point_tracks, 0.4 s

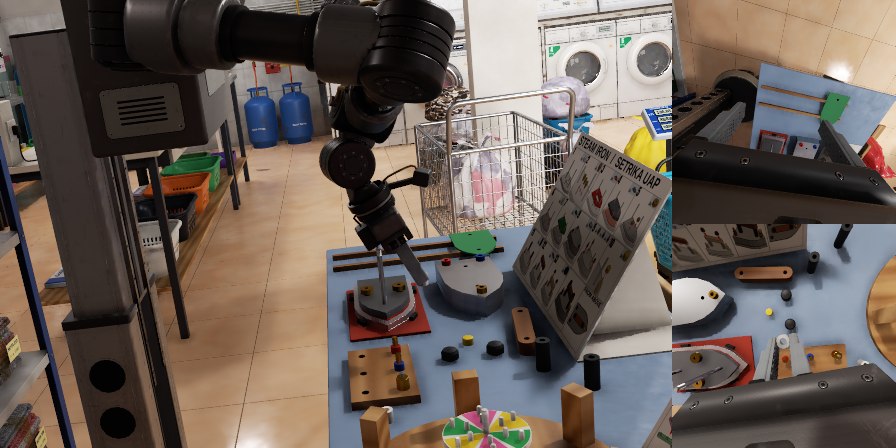R 126 76 1226, 53 80 28, 11 26 -96, 16. L 35 -254 1746, 11 95 28, 99 -11 -2, 103. Base. Camera 582, -12 -95 -28
0: (376.7, 209.6, 1.193)
1: (414.3, 268.4, 1.244)
2: (419.3, 275.9, 1.209)
10: (344.9, 52.1, 1.712)
11: (378.7, 104.1, 1.745)
12: (323.2, 110.7, 1.747)
base: (0.000, 0.000, 0.000)

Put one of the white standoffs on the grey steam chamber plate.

0: (370.7, 187.5, 1.222)
1: (401.5, 244.2, 1.285)
2: (411.3, 248.7, 1.257)
10: (344.8, 52.2, 1.712)
11: (378.7, 104.2, 1.745)
12: (323.1, 110.8, 1.747)
